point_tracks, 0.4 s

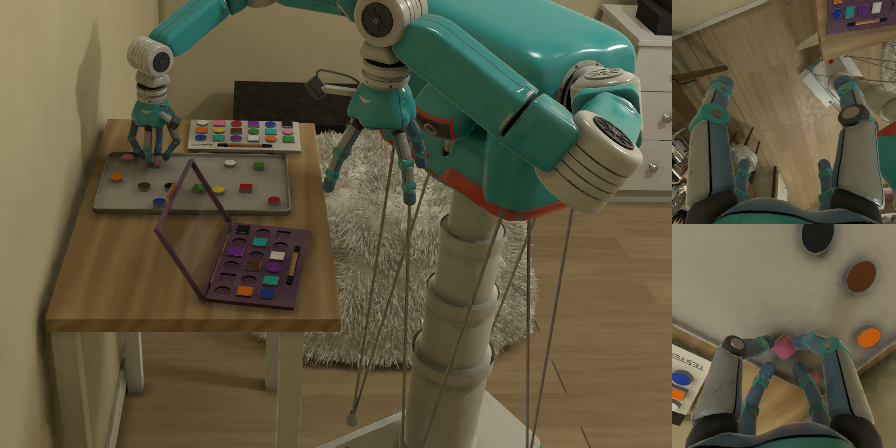R -379 -146 1891, -6 85 52, -99 -10 5, 33, tips 0 -23 123, 23 0 123, 0 23 124, -23 0 123. L 53 -68 1182, -6 85 52, -54 -47 70, 126, tips 0 73 123, 73 0 123, 0 -73 123, -73 0 123. Base. Camera 911, 6 -85 -52
0: (151.1, 100.1, 1.828)
1: (166.0, 154.4, 1.889)
2: (141.2, 151.9, 1.892)
3: (0.000, -0.023, 0.123)
4: (0.023, 0.000, 0.123)
5: (0.000, 0.023, 0.124)
6: (-0.023, 0.000, 0.123)
10: (383.4, 85.4, 1.120)
11: (344.7, 148.2, 1.233)
12: (408.7, 195.9, 1.131)
13: (0.000, 0.073, 0.123)
14: (0.073, 0.000, 0.123)
15: (0.000, -0.073, 0.123)
16: (-0.073, 0.000, 0.123)
base: (0.000, 0.000, 0.000)

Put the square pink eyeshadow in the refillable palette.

0: (151.1, 107.6, 1.836)
1: (165.8, 161.5, 1.896)
2: (141.4, 159.0, 1.899)
4: (0.022, 0.000, 0.123)
5: (0.000, 0.023, 0.123)
6: (-0.022, 0.000, 0.123)
10: (383.2, 85.5, 1.120)
11: (344.5, 148.3, 1.233)
12: (408.5, 196.0, 1.131)
base: (0.000, 0.000, -0.001)
